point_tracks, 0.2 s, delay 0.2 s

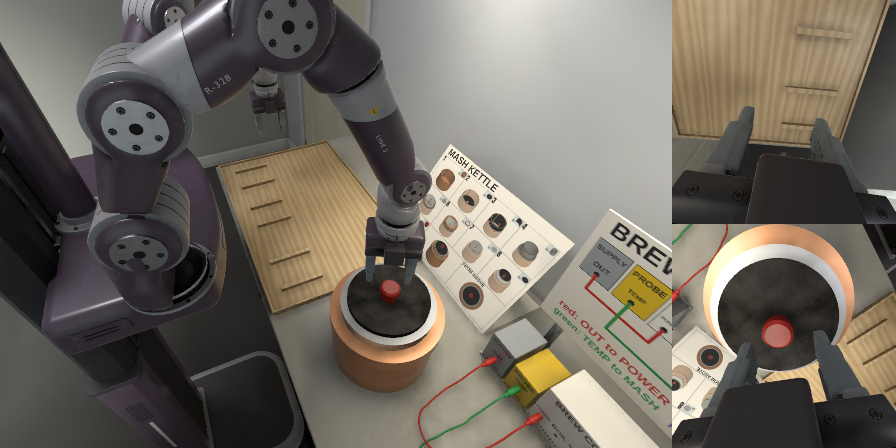R 99 93 681, 0 72 70, -100 -7 7, 60. L -203 -296 1143, -1 72 70, -95 22 -24, 60. Base. Camera 819, 0 -72 -70
0: (394.7, 227.4, 0.597)
1: (408.9, 274.1, 0.678)
2: (366.4, 270.9, 0.684)
10: (265.8, 92.2, 1.059)
11: (258.1, 131.1, 1.133)
12: (283.0, 127.0, 1.152)
base: (0.000, 0.000, 0.000)

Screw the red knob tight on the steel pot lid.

0: (348.3, 223.0, 0.559)
1: (368.8, 273.3, 0.640)
2: (324.1, 269.8, 0.645)
10: (265.5, 92.2, 1.059)
11: (257.8, 131.1, 1.133)
12: (282.7, 127.0, 1.152)
